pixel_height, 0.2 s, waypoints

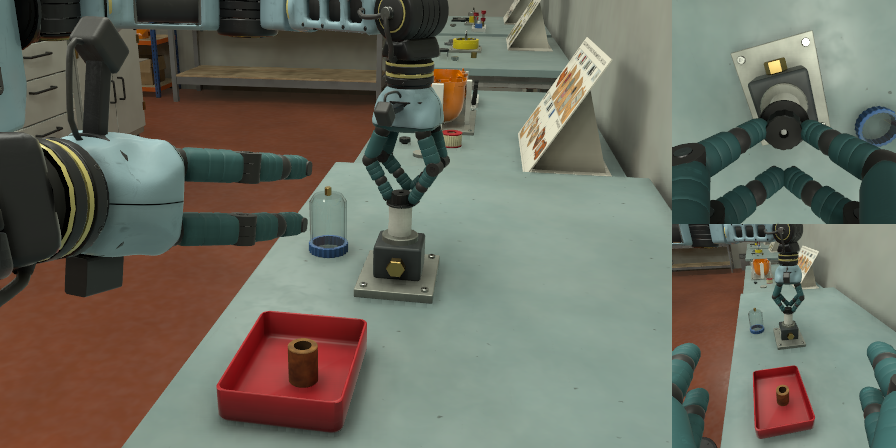R -91 147 463, 35 24 91, 93 1 -36, 112, tips 19 -66 131, 19 66 131, -19 66 131, -19 -66 131. L 91 287 889, 0 100 -1, -89 1 45, 20, tips 18 18 130, 19 -18 131, -19 -6 126, -19 6 126. Base. Camera 410, 0 35 93, 100 0 0

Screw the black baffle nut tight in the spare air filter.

R201184264500500500500 L405187123500497500501t500502500i500498500m500498500r500502500
